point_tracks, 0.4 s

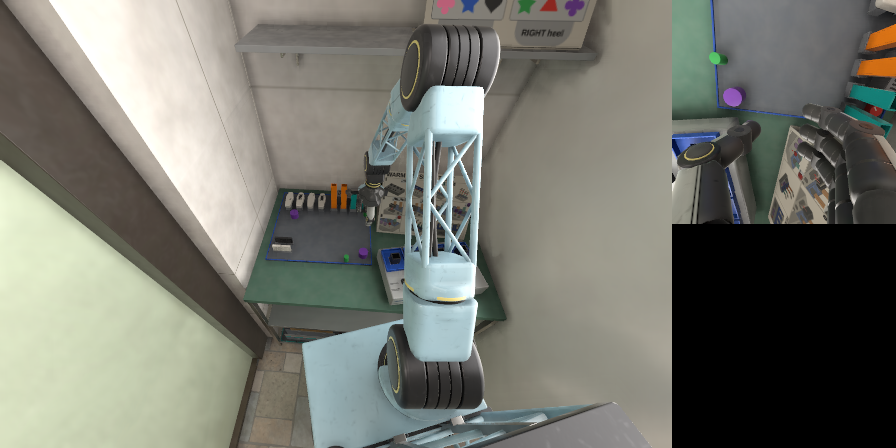R 136 -42 1059, -2 62 78, -3 -78 62, 52, tips 0 -44 176, 30 32 178, 0 32 178, -30 32 178. Base. Camera 952, 0 -64 -77
0: (369.7, 194.0, 0.965)
1: (366.9, 219.9, 1.037)
2: (365.2, 207.4, 1.081)
3: (0.000, -0.044, 0.176)
4: (0.030, 0.032, 0.178)
5: (0.000, 0.032, 0.178)
6: (-0.030, 0.032, 0.178)
base: (0.000, 0.000, 0.000)

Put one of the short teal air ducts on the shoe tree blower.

0: (367.1, 172.7, 1.023)
1: (364.5, 197.1, 1.101)
2: (364.0, 188.4, 1.136)
3: (0.000, -0.032, 0.174)
4: (0.030, 0.025, 0.177)
5: (0.000, 0.024, 0.177)
6: (-0.030, 0.024, 0.177)
